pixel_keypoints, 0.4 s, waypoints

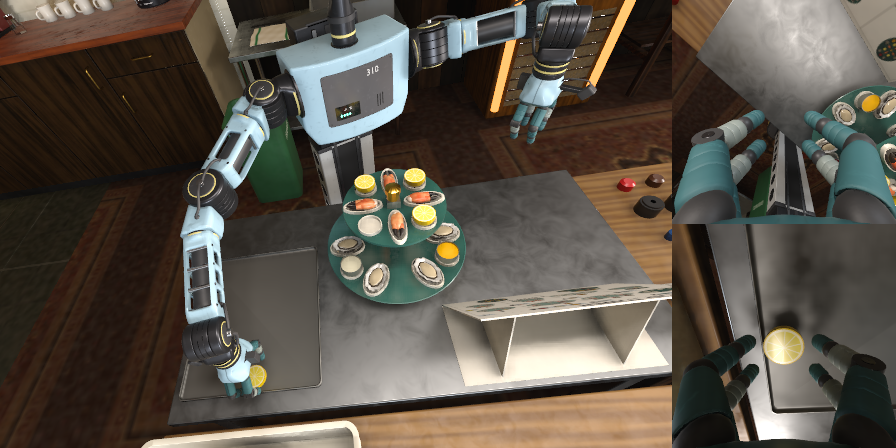R -195 343 761, 15 62 77, -2 -77 63, 57, tips 19 -37 131, 19 37 131, -19 37 131, -19 -37 132. L 448 -222 773, 15 62 77, -65 65 -40, 41, tips 18 29 131, 19 -28 132, -19 -28 131, -19 29 131. Base. Camera 824, -15 -63 -77

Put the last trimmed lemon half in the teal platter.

R398701525415754520420697524t500501500i500500500m500500500r500500500 L707284500683368498696346502i500500500m500500500r500499500 B500500500
